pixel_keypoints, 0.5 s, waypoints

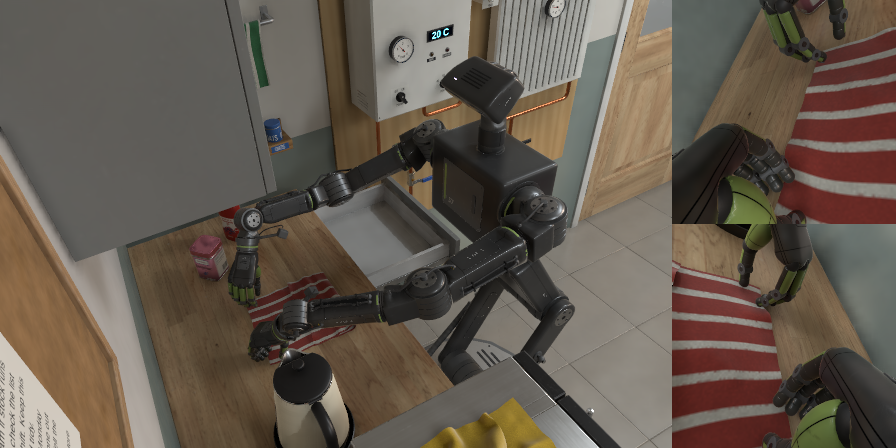R -228 207 1476, 10 78 62, -21 62 -76, 24, tips 15 27 124, 21 67 126, 4 66 125, -13 67 122, -27 69 110. L -158 327 1341, 8 77 63, 90 21 -38, 25, tips 15 -27 124, 21 -67 125, 4 -66 125, -12 -67 121, -28 -69 109. Base. Camera 2002, -9 -78 -62

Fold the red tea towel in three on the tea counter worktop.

R410563501420600502415617502t500500500i500501500m500501500r500500500l500500500 L430644501444693502431687500t500499501i500500500m500500500r500500500l500500500
